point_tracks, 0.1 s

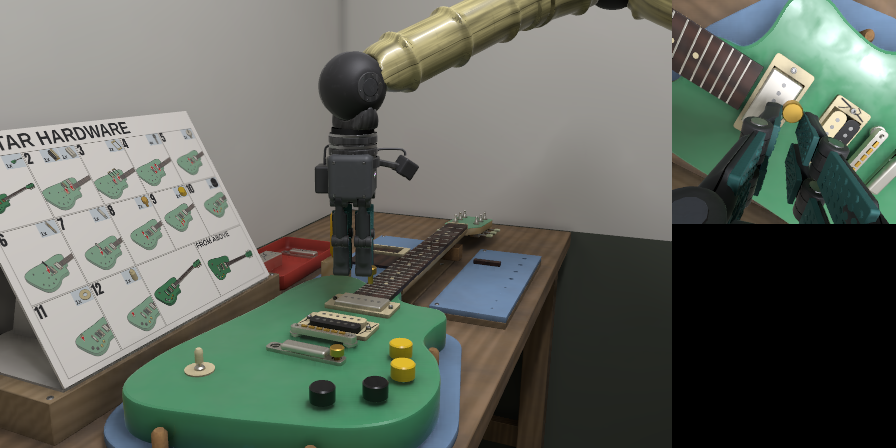R 24 49 883, 1 97 24, -15 24 -96, 16. Base. Camera 379, 0 -97 -24
0: (352.2, 171.4, 0.854)
1: (354.4, 255.0, 0.900)
2: (351.0, 262.8, 0.866)
base: (0.000, 0.000, 0.000)

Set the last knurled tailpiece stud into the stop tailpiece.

0: (318.2, 176.3, 0.813)
1: (322.7, 264.3, 0.856)
2: (315.2, 271.4, 0.827)
